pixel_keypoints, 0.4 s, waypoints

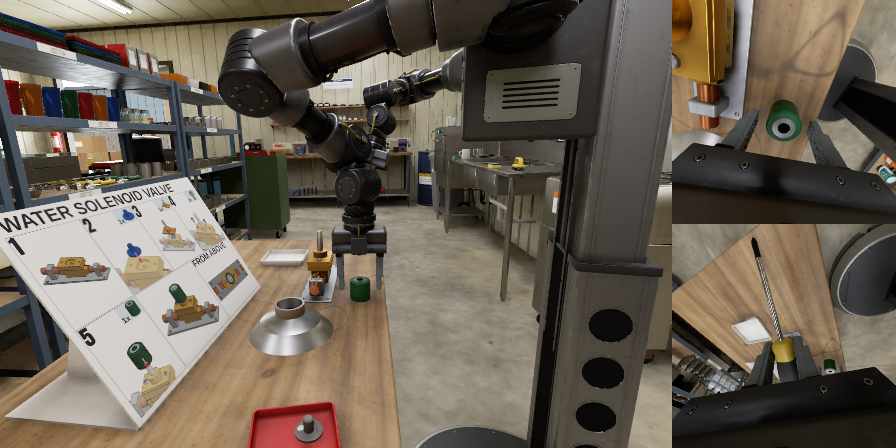R 67 -104 1039, -31 95 2, 92 31 -24, 27. L 52 126 761, 4 97 23, 100 -2 -9, 68. Camera 336, -3 -97 -23

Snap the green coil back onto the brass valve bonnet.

R535388500518444497525447503 L523520506543600506504600506
